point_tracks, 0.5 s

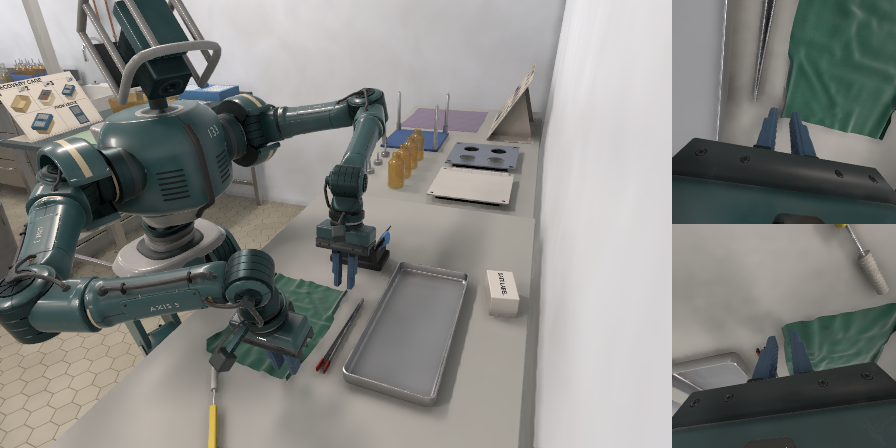R -80 224 698, 15 74 66, -91 -15 38, 18. L 17 117 888, -3 95 32, -91 -15 37, 18. Base. Camera 1440, -5 -88 -48
0: (266.4, 318.0, 0.619)
1: (295.6, 365.3, 0.691)
2: (274.9, 358.8, 0.706)
10: (345.4, 224.7, 0.849)
11: (334.9, 278.0, 0.895)
12: (351.9, 281.8, 0.881)
base: (0.000, 0.000, 0.000)

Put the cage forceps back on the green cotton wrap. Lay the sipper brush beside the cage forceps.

0: (245.7, 321.2, 0.595)
1: (275.7, 374.4, 0.662)
2: (249.5, 370.7, 0.672)
10: (345.7, 231.1, 0.805)
11: (333.5, 286.4, 0.853)
12: (354.3, 291.2, 0.836)
